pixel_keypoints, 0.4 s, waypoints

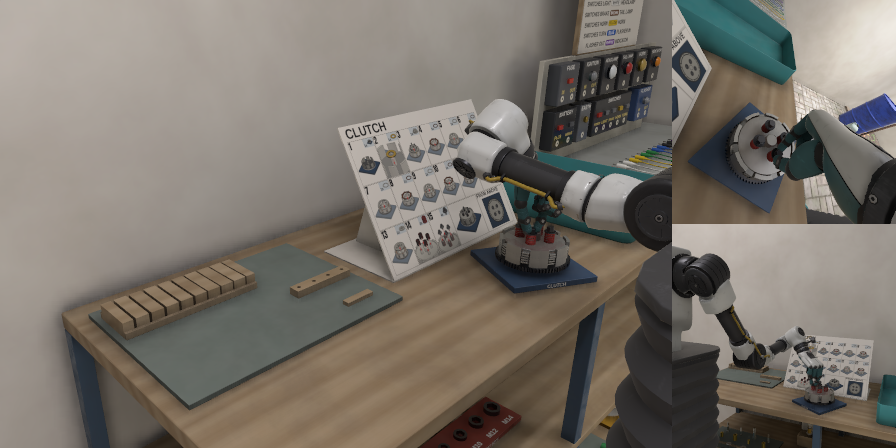R 361 3 1098, 1 93 37, 94 -14 32, 1, tips 15 35 124, 16 57 126, 7 45 63, -10 43 56, -22 42 51. Base. Camera 512, -1 -93 -37

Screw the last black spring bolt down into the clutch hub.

R703405501690501496699497505t500497500i500504500m500500500r500500500l501500500 B500499500
